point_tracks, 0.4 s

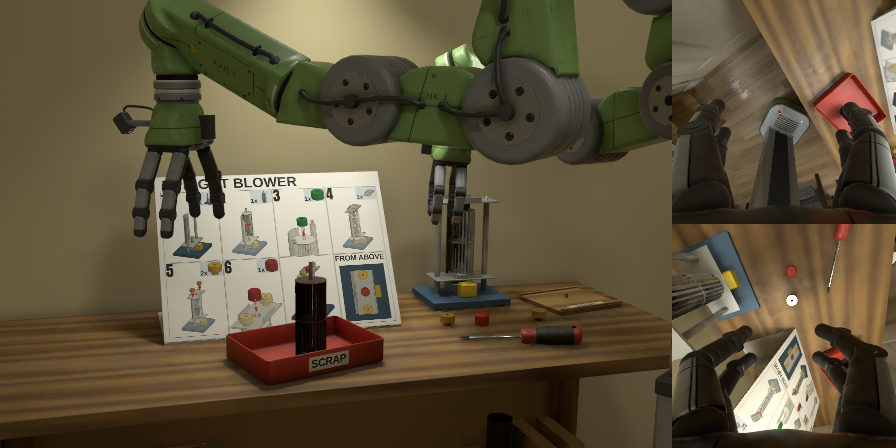R 194 -19 1494, -9 98 18, -4 18 -98, 69, tips 18 -42 146, 18 42 146, -18 43 146, -18 -43 146. L -202 -9 1089, 0 98 18, 30 -17 94, 126, tips 18 74 147, 18 -74 147, -18 -74 147, -18 74 147. Base. Camera 1298, 0 -98 -18
0: (450.5, 145.8, 1.473)
1: (440.9, 208.3, 1.538)
2: (445.2, 216.5, 1.451)
3: (0.018, -0.042, 0.146)
4: (0.018, 0.042, 0.146)
5: (-0.018, 0.043, 0.146)
6: (-0.018, -0.043, 0.146)
10: (177.7, 124.4, 1.068)
11: (205.5, 207.9, 1.158)
12: (152.8, 226.0, 1.021)
13: (0.018, 0.074, 0.147)
14: (0.018, -0.074, 0.147)
15: (-0.018, -0.074, 0.147)
16: (-0.018, 0.074, 0.147)
base: (0.000, 0.000, 0.000)

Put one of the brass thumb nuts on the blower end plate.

0: (449.7, 196.9, 1.469)
1: (440.9, 257.0, 1.536)
2: (437.3, 267.8, 1.449)
3: (0.018, -0.043, 0.146)
4: (0.018, 0.043, 0.146)
10: (177.8, 124.4, 1.068)
11: (205.5, 207.9, 1.158)
12: (152.8, 226.0, 1.020)
